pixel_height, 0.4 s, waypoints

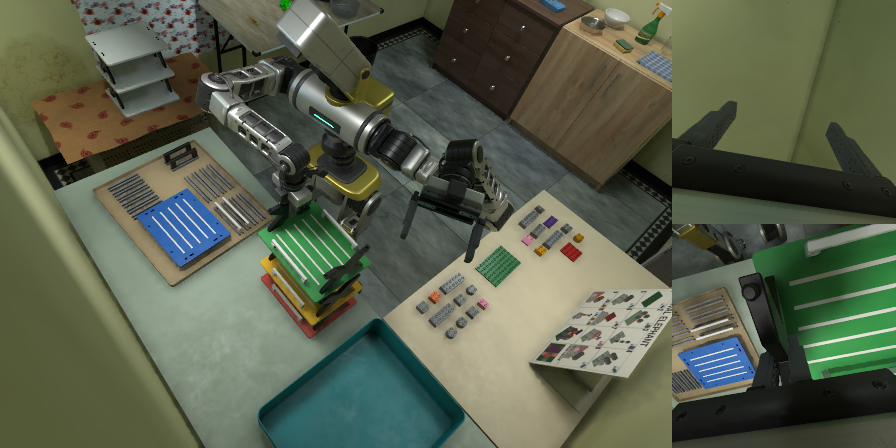R -11 949 710, -1 100 1, 65 2 -76, 12. L 260 616 412, -34 17 -92, 94 0 -35, 110. Base. Camera 1268, 10 81 58, 99 -12 0

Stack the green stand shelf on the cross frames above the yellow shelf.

R289210314498500499488 L436242652
